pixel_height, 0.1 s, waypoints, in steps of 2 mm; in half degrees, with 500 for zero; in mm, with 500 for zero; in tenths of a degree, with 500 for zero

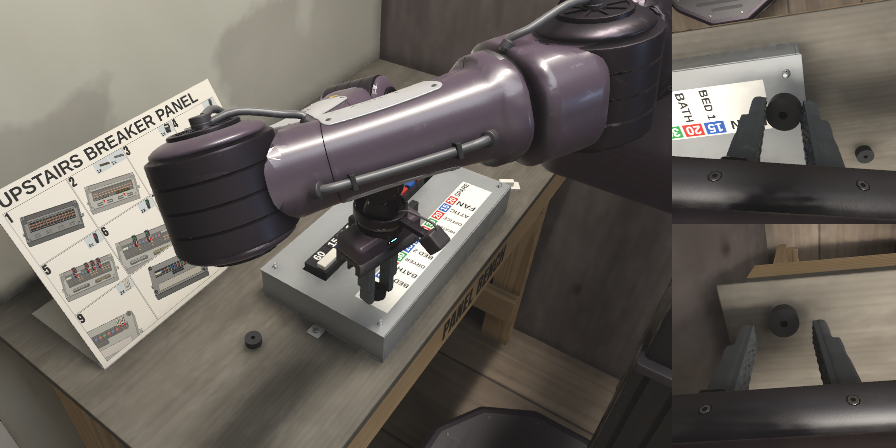R 550 705 1217, 0 100 0, -59 0 -81, 44. L 51 618 581, 0 100 0, -76 0 -65, 27. Base. Camera 1572, -1 65 76, 100 1 0

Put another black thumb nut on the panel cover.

R573121420500500500500 L376287477500502500473 B501499500
